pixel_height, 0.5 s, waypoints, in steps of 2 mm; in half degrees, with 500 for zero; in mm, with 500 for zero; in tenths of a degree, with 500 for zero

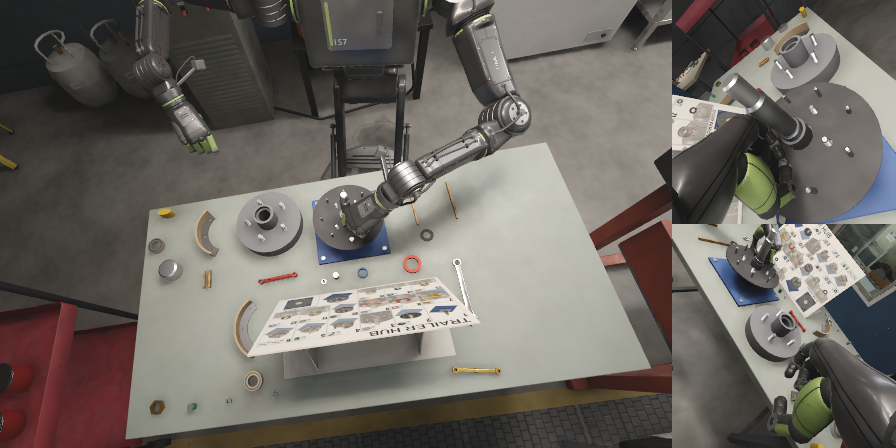R -430 747 576, -1 100 -1, 57 0 -82, 15, tips 17 26 106, 17 68 108, 6 44 74, -10 40 66, -21 39 60. L -27 837 361, 0 100 2, 95 -1 30, 2, tips 19 -34 106, 18 -58 106, 7 -43 67, -10 -40 59, -21 -40 54. Base. Camera 1761, -10 91 40, 99 11 0

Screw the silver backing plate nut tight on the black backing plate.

R211146507500500500499t500500500i500500500m500500500r500500500l499500499 L361224461499426501504t499502500i500497501m500500502r500500501l500500501 B500500500
